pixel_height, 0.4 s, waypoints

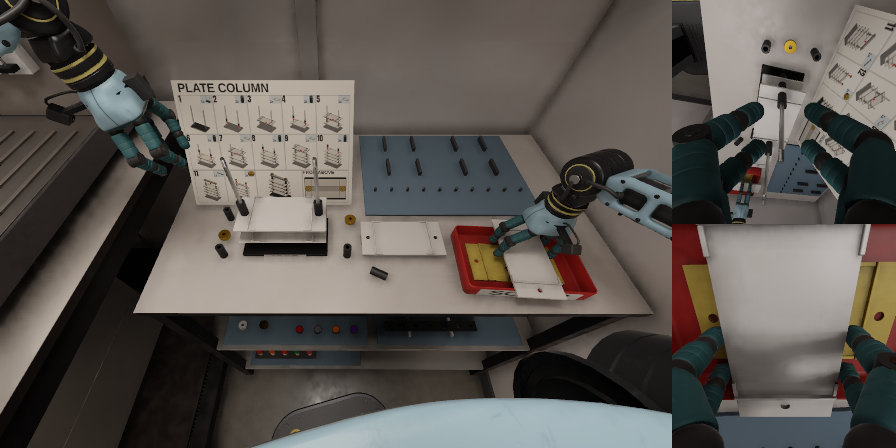R 421 530 333, 1 100 0, -100 1 6, 95, tips 18 -55 131, 19 57 132, -19 57 132, -19 -57 132. L -278 303 371, 25 97 6, -22 0 98, 32, tips 18 24 131, 19 -24 131, -19 -24 131, -19 24 131. Base. Camera 575, 0 80 60, 100 0 0

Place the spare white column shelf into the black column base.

R521246043500500500480t500521501i500470501m500470501r500530501 L170154271500500500500i500500500m500500500r500501500 B500500500
